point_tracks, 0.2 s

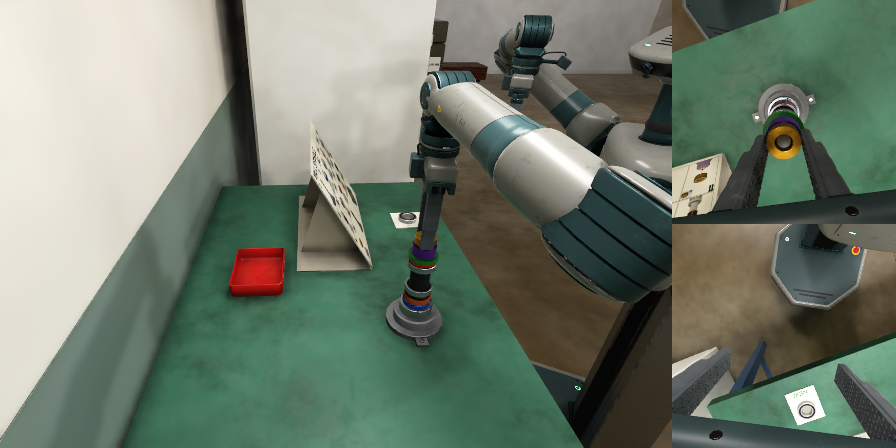R 472 -238 1081, -1 86 51, -43 46 -78, 128. L 169 22 747, -2 86 51, -9 51 -86, 41. Base. Camera 616, 1 -86 -51
0: (518.8, 90.4, 1.019)
1: (510.1, 128.2, 1.138)
2: (505.4, 143.9, 1.023)
10: (434.0, 176.2, 0.686)
11: (426.2, 243.6, 0.721)
12: (422.9, 226.3, 0.773)
base: (0.000, 0.000, 0.000)

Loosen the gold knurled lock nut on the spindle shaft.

0: (519.2, 90.3, 1.019)
1: (510.4, 128.2, 1.138)
2: (505.6, 143.9, 1.023)
10: (434.9, 175.9, 0.685)
11: (429.9, 237.0, 0.739)
12: (422.0, 231.8, 0.754)
base: (0.000, 0.000, -0.001)
